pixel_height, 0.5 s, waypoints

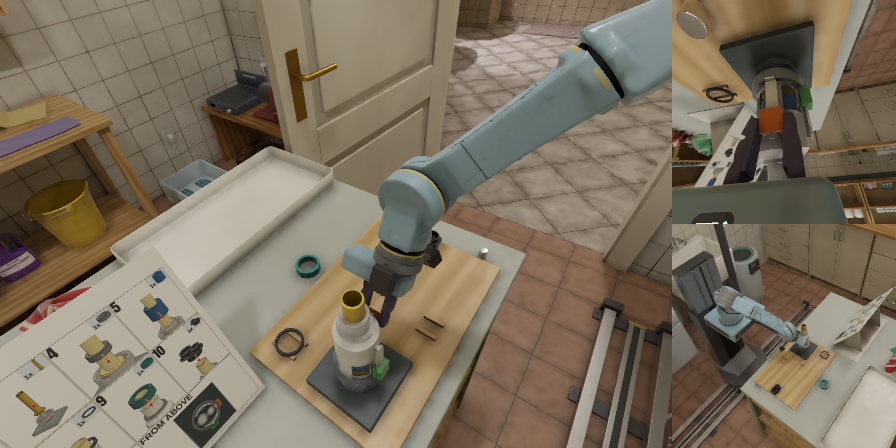R 26 463 291, -28 89 -36, 79 0 -61, 24. Camera 603, -6 68 73, 100 9 0

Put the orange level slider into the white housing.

R379319127500500500477
